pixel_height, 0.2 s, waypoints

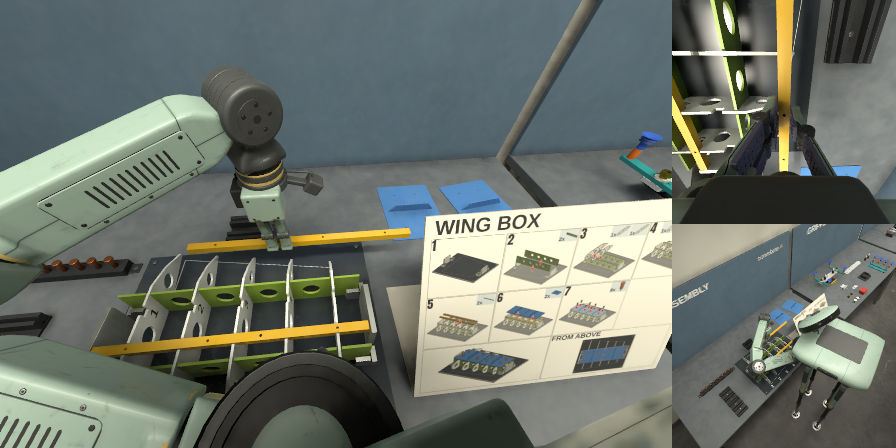R -105 372 295, -1 100 3, -10 -3 99, 14. Base. Head -17 49. Camera 481, 0 75 66, 100 0 0

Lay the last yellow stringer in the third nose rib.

R254255110498499500486 B500500500
